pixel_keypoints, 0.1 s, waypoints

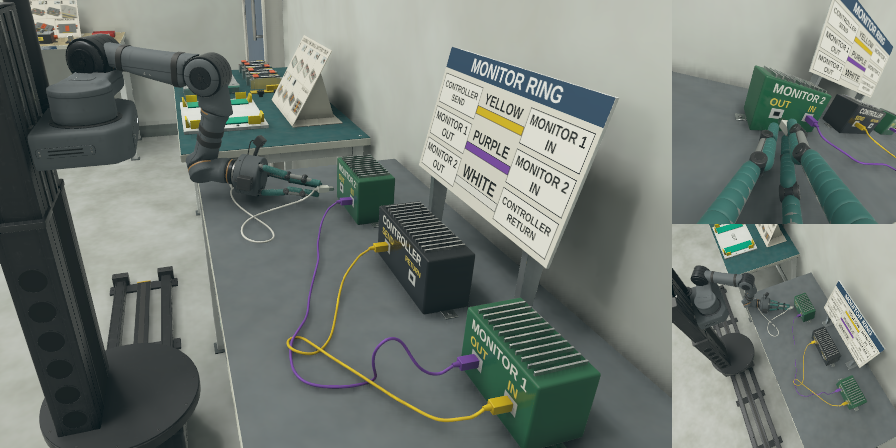R -51 -92 1315, 97 19 -13, 0 -59 -81, 17. Base. Camera 560, 0 -89 -45

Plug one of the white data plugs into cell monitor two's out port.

R438430502484446498483439508 B500500500
